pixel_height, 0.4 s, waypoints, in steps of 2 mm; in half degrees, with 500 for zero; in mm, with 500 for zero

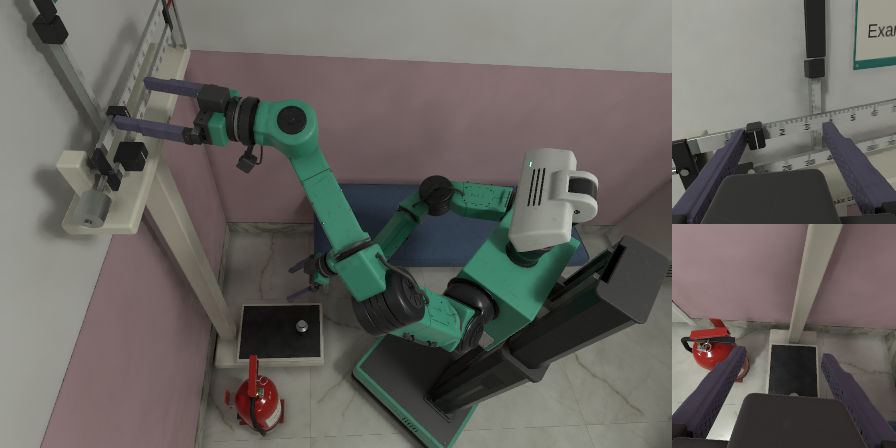R -48 1014 472, -64 76 -2, -1 2 100, 80. L -256 371 450, -99 0 16, 16 0 99, 80. Camera 1750, 7 82 56, 100 -8 0

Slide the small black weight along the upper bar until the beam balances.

R291283368 L162109689
